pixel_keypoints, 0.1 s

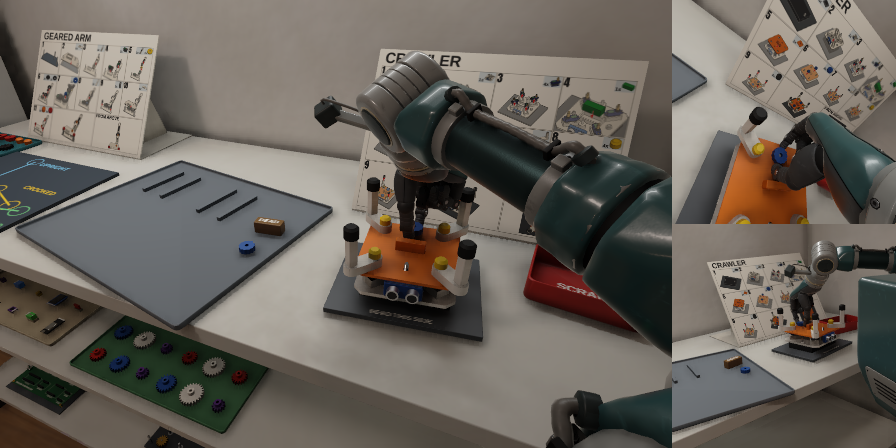R 111 2 560, 2 85 52, 53 -45 72, 15, tips 15 26 124, 16 67 126, 6 45 62, -10 42 56, -22 42 51. Camera 377, -1 -85 -53

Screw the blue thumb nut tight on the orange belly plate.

R586377500578511493576489508t499498500i500501500m500499501r500500500l501499501
